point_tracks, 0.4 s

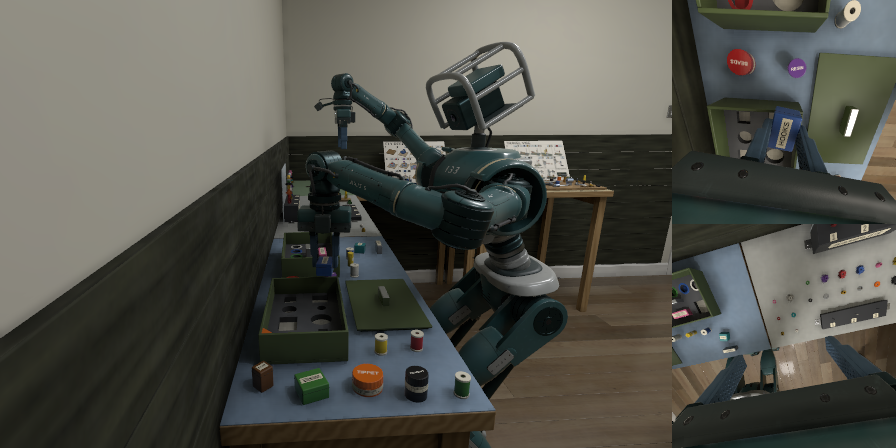R 23 -284 1385, 0 97 26, -7 -26 96, 110. L -24 82 851, 0 97 26, 100 2 -9, 33. Base. Camera 400, 0 -97 -26
0: (341.4, 109.0, 1.354)
1: (343.0, 144.9, 1.322)
2: (339.8, 142.8, 1.447)
10: (323.7, 207.0, 0.819)
11: (336.2, 260.6, 0.848)
12: (312.4, 259.8, 0.853)
base: (0.000, 0.000, 0.000)

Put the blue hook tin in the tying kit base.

0: (341.4, 108.9, 1.354)
1: (343.0, 144.9, 1.322)
2: (339.8, 142.8, 1.447)
10: (294.1, 214.8, 0.725)
11: (306.3, 274.4, 0.756)
12: (284.4, 274.4, 0.755)
